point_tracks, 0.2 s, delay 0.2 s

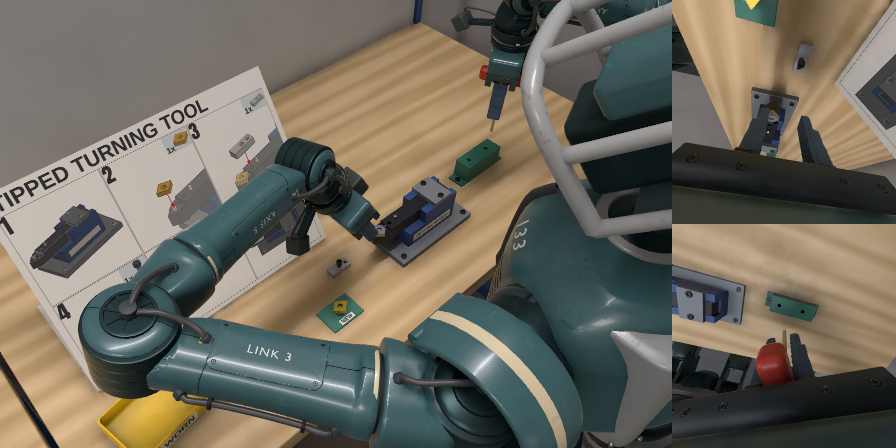R 267 -195 1027, -1 68 74, 33 -69 64, 17. L 35 1 938, 35 34 87, -67 -55 49, 38. Base. Camera 785, 1 -67 -74
0: (510.3, 42.3, 0.938)
1: (492.9, 112.8, 1.015)
2: (496.6, 100.2, 1.038)
10: (330.0, 192.9, 0.834)
11: (345.4, 213.1, 0.952)
12: (371.5, 233.9, 0.924)
base: (0.000, 0.000, 0.000)

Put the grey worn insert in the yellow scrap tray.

0: (510.3, 42.2, 0.938)
1: (493.7, 109.8, 1.020)
2: (495.7, 103.0, 1.033)
10: (344.0, 202.4, 0.839)
11: (366.2, 210.3, 0.957)
12: (392.8, 231.0, 0.928)
